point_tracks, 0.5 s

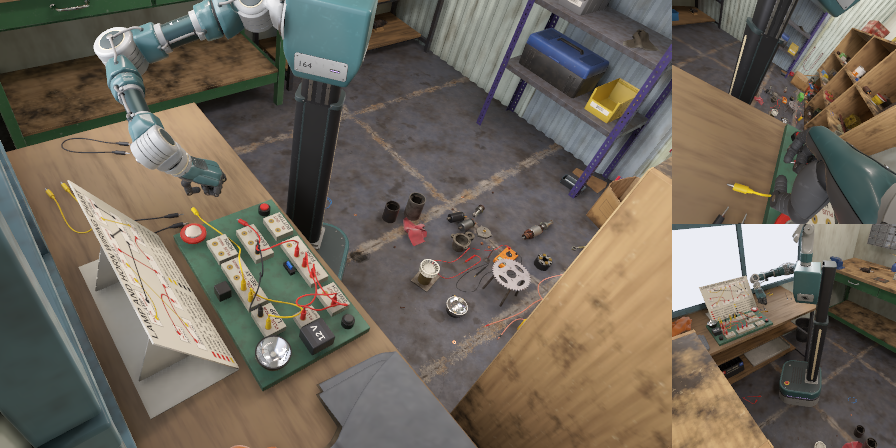R -327 -79 1239, -17 61 78, 89 -25 39, 9, tips 18 30 107, 18 64 108, 6 43 74, -10 40 66, -21 39 60. Base. Camera 1791, 14 -66 -74
0: (202.1, 157.2, 1.146)
1: (198.2, 192.6, 1.233)
2: (209.7, 190.1, 1.245)
3: (0.018, 0.030, 0.107)
4: (0.018, 0.064, 0.108)
5: (0.006, 0.043, 0.074)
6: (-0.010, 0.040, 0.066)
7: (-0.021, 0.039, 0.060)
base: (0.000, 0.000, 0.000)

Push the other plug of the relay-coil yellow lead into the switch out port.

0: (194.6, 177.9, 1.193)
1: (189.4, 207.7, 1.285)
2: (200.3, 204.5, 1.297)
4: (0.017, 0.064, 0.108)
5: (0.006, 0.044, 0.074)
6: (-0.010, 0.040, 0.065)
